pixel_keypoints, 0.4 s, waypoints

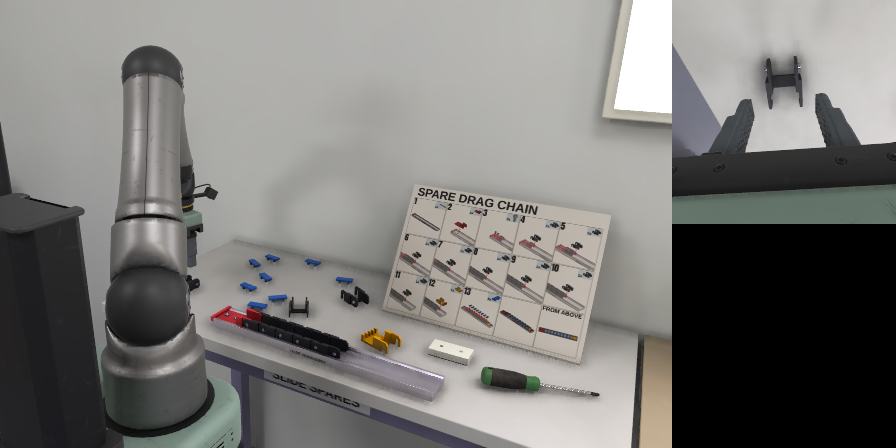R -364 80 1346, -2 95 33, 77 22 -60, 58. Base. Camera 603, 2 -95 -32

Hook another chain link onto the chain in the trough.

R344484503338550501356562504 B500500500
